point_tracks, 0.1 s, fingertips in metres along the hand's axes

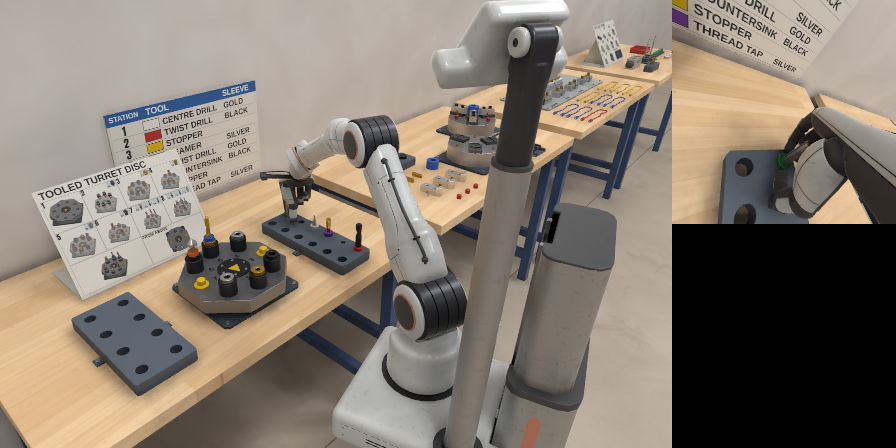R -153 -25 1701, -3 87 49, -23 -48 84, 21, tips 23 37 154, 24 96 155, 9 62 106, -14 57 94, -30 55 84. Base. Camera 855, 1 -87 -50
0: (288.0, 182.0, 1.642)
1: (289.3, 218.3, 1.684)
2: (287.4, 212.4, 1.718)
3 thumb: (0.023, 0.037, 0.154)
4 index: (0.024, 0.096, 0.155)
5 middle: (0.009, 0.062, 0.106)
6 ring: (-0.014, 0.057, 0.094)
7 little: (-0.030, 0.055, 0.084)
base: (0.000, 0.000, 0.000)

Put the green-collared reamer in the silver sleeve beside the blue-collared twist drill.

0: (287.9, 183.1, 1.644)
1: (289.1, 218.8, 1.688)
2: (287.6, 214.2, 1.715)
3 thumb: (0.024, 0.045, 0.154)
4 index: (0.024, 0.090, 0.156)
